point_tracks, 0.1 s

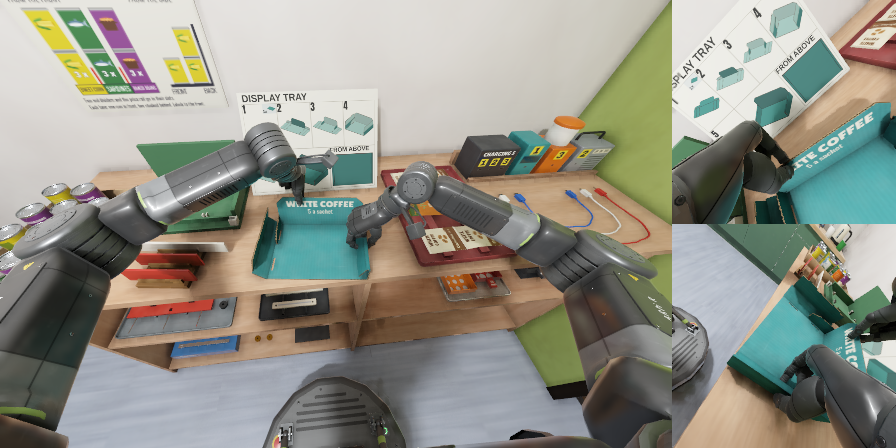R 70 56 588, 7 63 77, -100 4 6, 5, tips 14 34 124, 15 64 124, 6 45 63, -10 43 56, -22 41 51. L -96 -67 601, 0 69 72, -1 72 -69, 0, tips 15 -39 124, 17 -50 125, 6 -45 62, -10 -43 56, -22 -42 51. Base. Head -5 44. Camera 496, 1 -67 -74
0: (362.9, 214.1, 0.496)
1: (366.7, 244.2, 0.588)
2: (356.9, 244.5, 0.589)
3: (0.014, 0.034, 0.124)
4: (0.015, 0.064, 0.124)
5: (0.006, 0.045, 0.063)
6: (-0.010, 0.043, 0.056)
7: (-0.022, 0.041, 0.051)
10: (293.0, 157.8, 0.514)
11: (298.6, 200.5, 0.594)
12: (299.5, 195.7, 0.608)
13: (0.015, -0.039, 0.124)
14: (0.017, -0.050, 0.125)
15: (0.006, -0.045, 0.062)
16: (-0.010, -0.043, 0.056)
17: (-0.022, -0.042, 0.051)
base: (0.000, 0.000, 0.000)
head: (-0.086, 0.767)

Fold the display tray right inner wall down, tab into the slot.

0: (364.9, 214.4, 0.498)
1: (365.8, 244.5, 0.590)
2: (358.0, 244.6, 0.591)
3: (0.018, 0.066, 0.109)
4: (0.019, 0.042, 0.116)
6: (-0.011, 0.043, 0.057)
7: (-0.021, 0.041, 0.052)
10: (294.0, 160.9, 0.520)
11: (299.1, 203.2, 0.599)
12: (300.1, 198.4, 0.613)
13: (0.019, -0.068, 0.109)
14: (0.024, -0.020, 0.108)
15: (0.006, -0.044, 0.063)
